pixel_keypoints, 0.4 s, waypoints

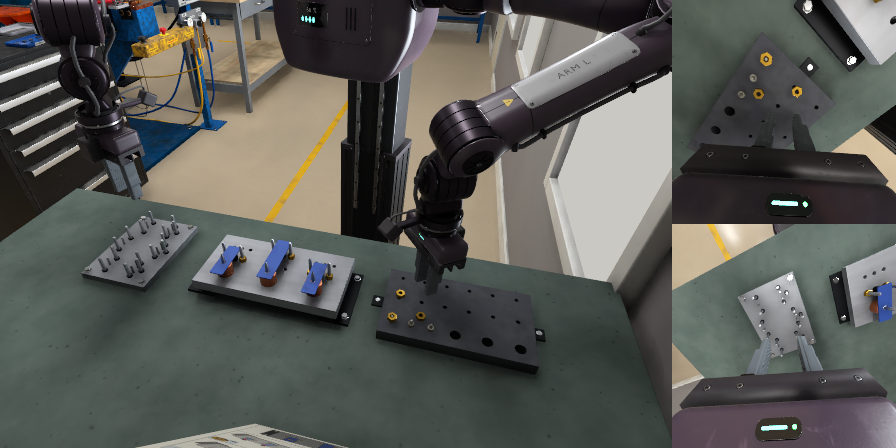R -385 -67 756, 0 79 61, 84 33 -43, 38. L 155 98 703, 0 79 62, -35 -58 74, 24. Base. Camera 571, 0 -79 -61

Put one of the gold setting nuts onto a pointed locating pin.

R270355500 L577502506561572503577595508 B500500500
